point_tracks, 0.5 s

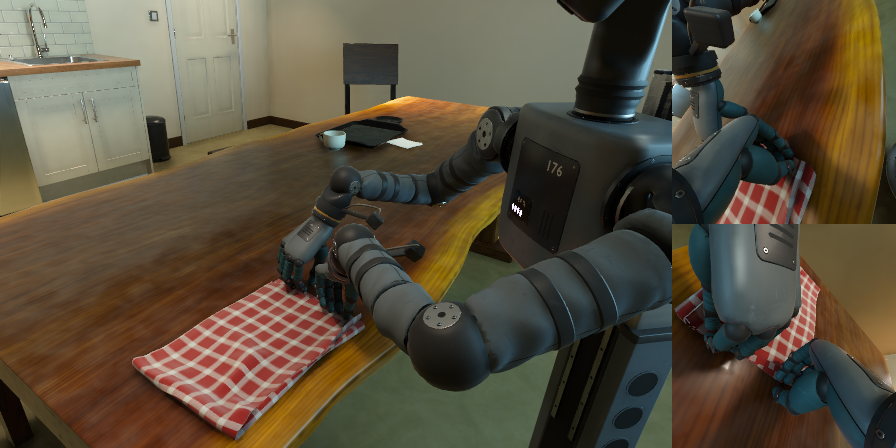R -61 120 906, -7 81 58, -74 35 -58, 10, tips 15 34 124, 21 57 125, 4 60 125, -12 60 122, -28 62 109. L 19 159 825, -3 90 44, 15 44 -89, 2, tips 14 -39 125, 21 -55 125, 4 -56 125, -12 -56 122, -27 -59 110. Camera 1277, 3 -90 -43
0: (306.8, 235.4, 0.836)
1: (310.5, 279.1, 0.914)
2: (299.2, 285.4, 0.897)
3: (0.015, 0.034, 0.124)
4: (0.021, 0.057, 0.125)
5: (0.004, 0.060, 0.125)
6: (-0.012, 0.060, 0.122)
7: (-0.028, 0.062, 0.109)
10: (348.1, 252.6, 0.773)
11: (346.2, 312.6, 0.816)
12: (344.2, 305.4, 0.835)
13: (0.014, -0.039, 0.125)
14: (0.021, -0.055, 0.125)
15: (0.004, -0.056, 0.125)
16: (-0.012, -0.056, 0.122)
17: (-0.027, -0.059, 0.110)

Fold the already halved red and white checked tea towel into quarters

0: (307.3, 236.9, 0.838)
1: (311.9, 279.8, 0.918)
2: (300.0, 286.6, 0.900)
4: (0.021, 0.061, 0.126)
10: (354.0, 255.7, 0.769)
11: (352.2, 316.1, 0.811)
12: (350.2, 308.5, 0.832)
13: (0.016, -0.038, 0.125)
16: (-0.012, -0.057, 0.122)
